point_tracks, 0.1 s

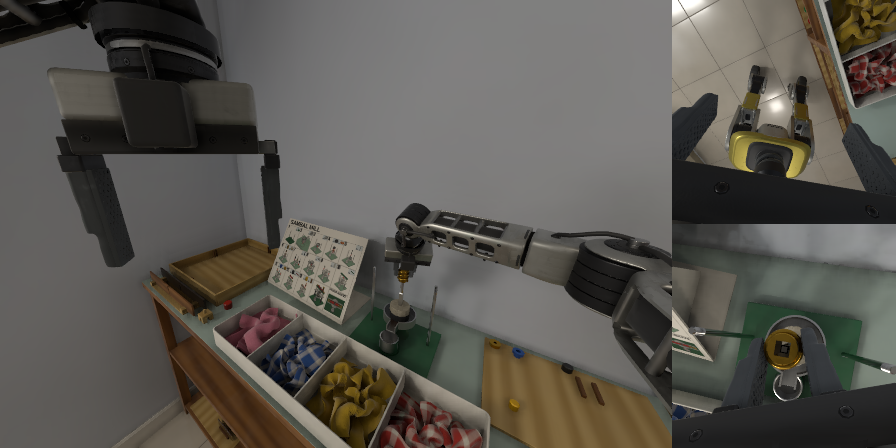R 193 136 638, 11 68 72, 97 7 -22, 30. L -118 15 198, 0 95 30, 96 -9 28, 110. Base. Camera 1389, 0 -95 -30
0: (407.8, 244.7, 0.552)
1: (393.5, 269.6, 0.644)
2: (411.8, 271.7, 0.633)
10: (171.3, 84.9, 0.162)
11: (276.8, 232.4, 0.216)
12: (109.9, 248.6, 0.180)
base: (0.000, 0.000, 0.000)

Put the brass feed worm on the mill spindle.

0: (407.1, 251.1, 0.557)
1: (398.4, 275.4, 0.645)
2: (405.7, 276.3, 0.641)
10: (171.1, 84.8, 0.162)
11: (276.7, 232.4, 0.216)
12: (109.7, 248.6, 0.179)
